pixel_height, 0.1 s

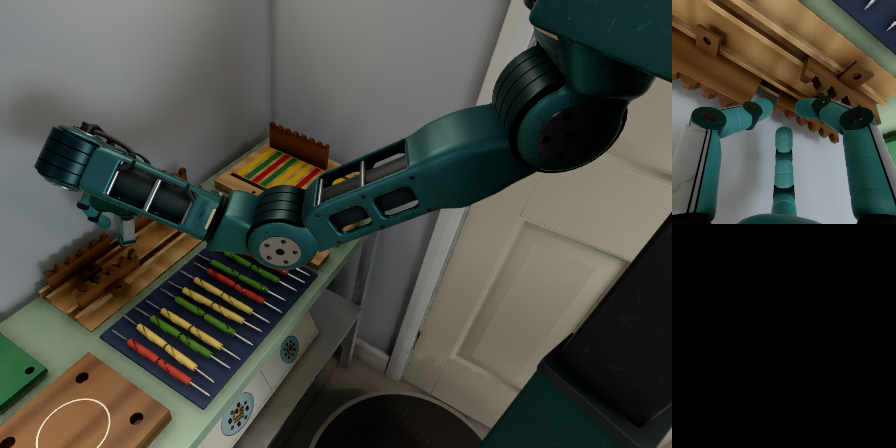R -310 549 560, -29 93 21, -50 4 -87, 26, tips 0 -22 153, 19 11 152, -18 11 152. Base. Camera 653, 7 67 74, 99 -10 0

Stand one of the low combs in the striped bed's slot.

R106234107492474478499t500500499i500500500m500500500 B500500500
